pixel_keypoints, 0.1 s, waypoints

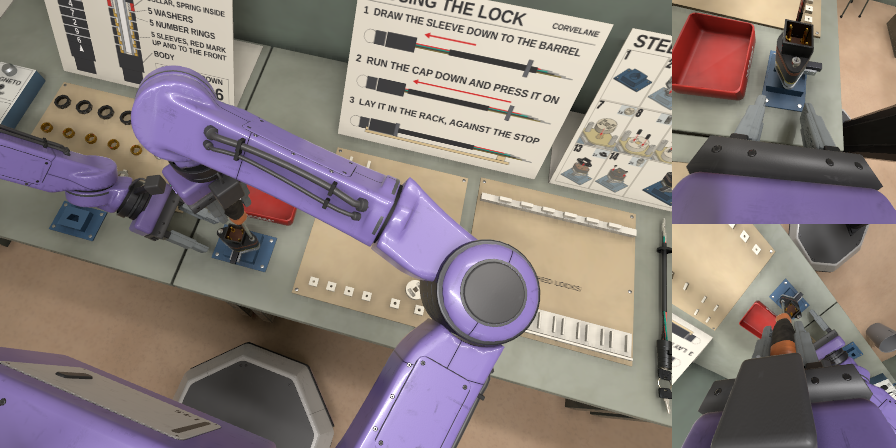R -152 -29 608, 2 38 92, -77 60 -23, 30. L -246 17 802, 74 42 52, -27 90 -35, 50. Base. Camera 787, 0 -36 -93

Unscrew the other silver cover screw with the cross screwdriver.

R371406506399462501391477510 L309469501 B501500500
